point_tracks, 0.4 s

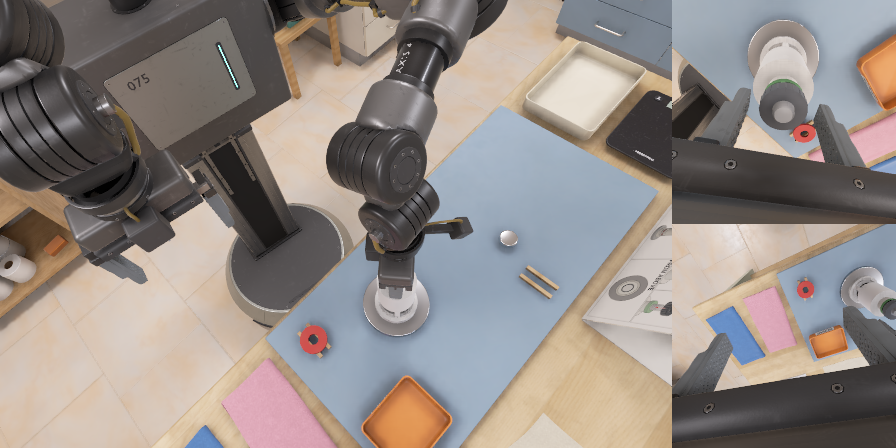R -185 24 478, 12 45 88, 81 -56 17, 110. L 100 78 655, 13 45 88, -12 89 -44, 64. Base. Camera 840, -12 -45 -88
0: (120.8, 191.1, 0.372)
1: (131.8, 274.6, 0.467)
2: (227.2, 213.4, 0.489)
10: (396.8, 240.0, 0.549)
11: (394.6, 295.2, 0.636)
12: (397.4, 247.0, 0.673)
base: (0.000, 0.000, 0.000)

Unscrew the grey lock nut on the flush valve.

10: (396.8, 239.1, 0.549)
11: (381.3, 290.5, 0.642)
12: (409.9, 251.0, 0.667)
